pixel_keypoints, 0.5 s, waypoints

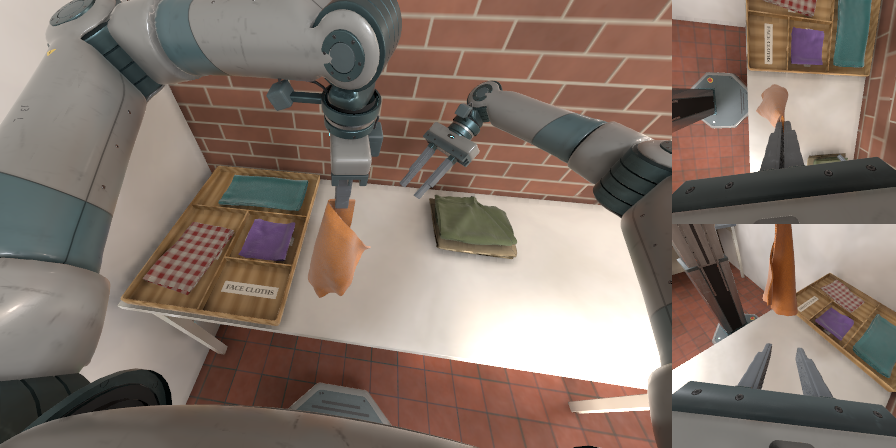R 207 -98 660, -59 74 32, -53 -65 54, 45. L 11 -46 453, -4 50 86, -3 -86 50, 3. Base. Head 8 50. Camera 1577, 0 -64 -77

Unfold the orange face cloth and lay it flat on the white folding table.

R601391498579457495562437494 L509389501504456498505468504 B501500500 E497500
